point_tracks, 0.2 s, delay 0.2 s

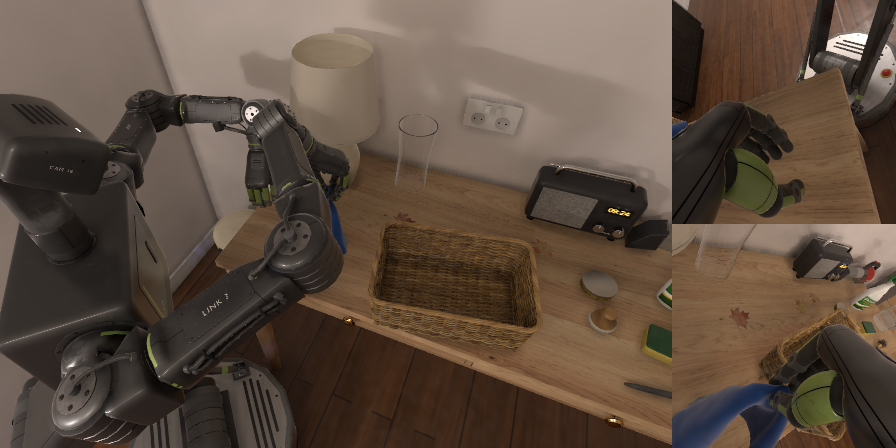R -15 -79 902, -1 69 72, 96 -19 19, 0, tips 14 37 124, 22 54 127, 2 50 126, -13 47 122, -28 49 109. L -205 -79 1097, 3 55 84, 5 -84 54, 30, tips 15 -24 124, 21 -69 126, 4 -69 125, -13 -70 121, -27 -71 109. Camera 863, -3 -68 -73
0: (328.0, 143.0, 0.815)
1: (324.0, 188.6, 0.900)
2: (332.6, 187.0, 0.904)
3: (0.014, 0.037, 0.124)
4: (0.022, 0.054, 0.127)
5: (0.002, 0.050, 0.126)
6: (-0.013, 0.047, 0.122)
7: (-0.028, 0.049, 0.109)
10: (250.5, 164.6, 0.997)
11: (261.0, 186.7, 1.111)
12: (258.2, 201.5, 1.084)
13: (0.015, -0.024, 0.124)
14: (0.021, -0.069, 0.126)
15: (0.004, -0.069, 0.125)
16: (-0.013, -0.070, 0.121)
17: (-0.027, -0.071, 0.109)

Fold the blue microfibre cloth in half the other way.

0: (328.0, 142.9, 0.815)
1: (324.0, 188.5, 0.900)
2: (332.6, 187.0, 0.904)
3: (0.021, 0.078, 0.101)
4: (0.018, 0.027, 0.114)
5: (0.005, 0.038, 0.118)
7: (-0.028, 0.050, 0.109)
15: (0.004, -0.070, 0.125)
17: (-0.027, -0.072, 0.109)
